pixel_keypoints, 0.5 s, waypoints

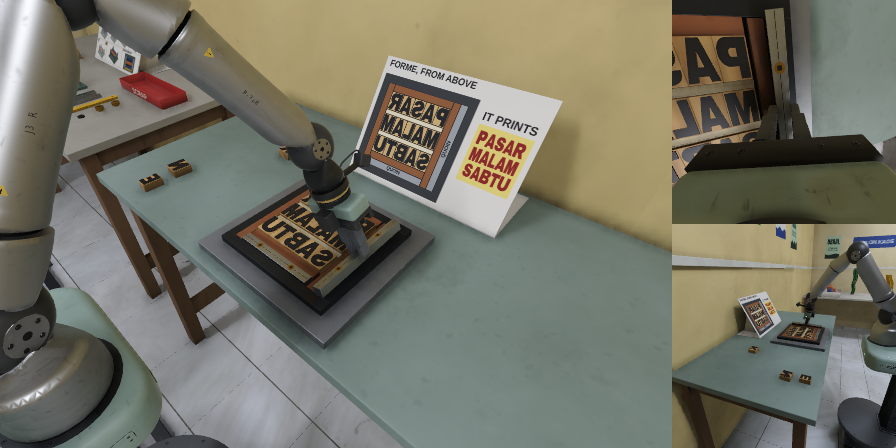R 42 46 743, 37 77 53, 68 16 -71, 20. Base. Camera 587, -1 -75 -66

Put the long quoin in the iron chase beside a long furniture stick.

R497458504512530502523535513 B500500500
